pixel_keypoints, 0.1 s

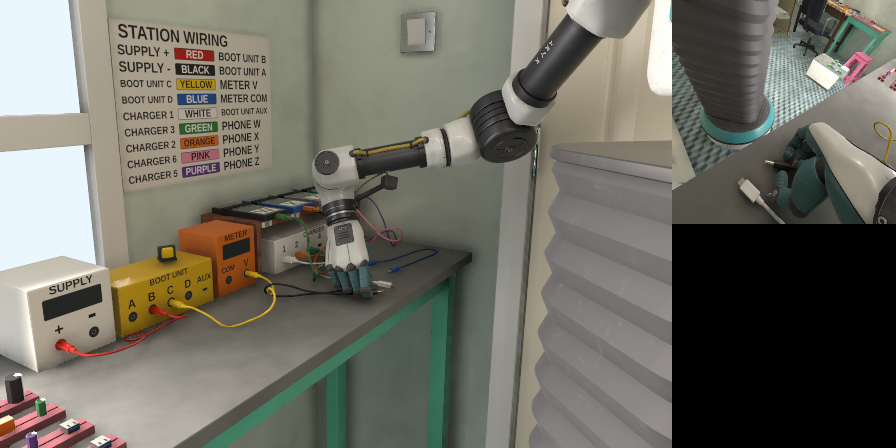R 61 127 1029, 29 89 36, -6 40 -92, 9, tips 17 30 106, 18 64 108, 6 44 74, -10 40 66, -21 39 60. Base. Camera 361, 0 -97 -23

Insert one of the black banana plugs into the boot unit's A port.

R514523500t501500501i500500500m500500500r500500500l500500500 B500500500
